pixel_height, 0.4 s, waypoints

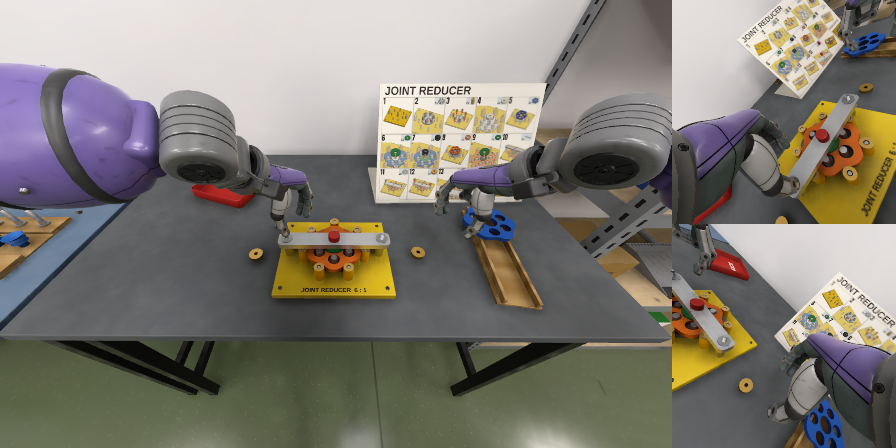R 226 296 307, 0 100 0, -34 0 94, 52, tips 15 13 125, 23 79 125, 6 80 125, -10 40 66. L -80 297 308, -1 100 0, -43 0 -90, 44, tips 15 -17 124, 24 -76 126, 6 -76 125, -10 -40 66. Base. Head 0 45. Camera 413, 0 71 71, 100 0 0

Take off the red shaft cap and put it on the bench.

R457219118500500500499t500500500i500499500m500500500r500500500 L335216123501509500501t500501500i500500500m500500500r500500500 B500500500 E501500
